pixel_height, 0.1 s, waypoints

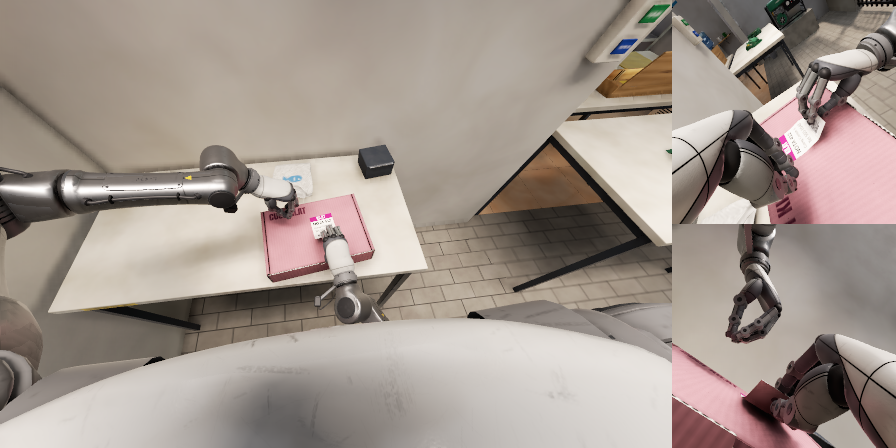R -28 620 332, -20 55 81, -13 -84 53, 0, tips 18 45 133, 25 56 135, 7 57 135, -11 54 130. L -152 571 379, 0 100 0, -97 0 -24, 0, tips 18 -45 134, 25 -55 135, 6 -53 135, -11 -56 131. Base. Camera 723, 0 86 51, 100 0 0

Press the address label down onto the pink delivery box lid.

R326234104499499500500t494512496i498493497m499496498r500500500 L287212153t500498499i499502499m500501500r500500500 B499499500
